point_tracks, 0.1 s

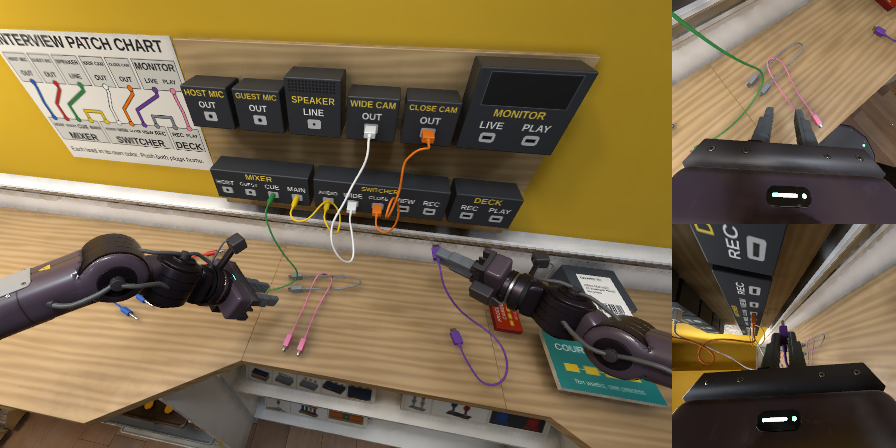R 221 68 597, -67 -35 66, 33 65 68, 11. L -144 146 604, 49 30 82, 61 55 -57, 30. Base. Head -2 44. Camera 657, 0 -72 -70
0: (503.9, 284.5, 0.518)
1: (442.0, 251.7, 0.586)
2: (443.2, 260.3, 0.607)
10: (218.9, 285.7, 0.506)
11: (271.8, 301.4, 0.590)
12: (260.6, 284.9, 0.618)
base: (0.000, 0.000, 0.000)
head: (-0.042, 0.768)

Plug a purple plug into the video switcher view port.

0: (495.6, 278.5, 0.519)
1: (436.8, 243.8, 0.587)
2: (436.4, 250.0, 0.600)
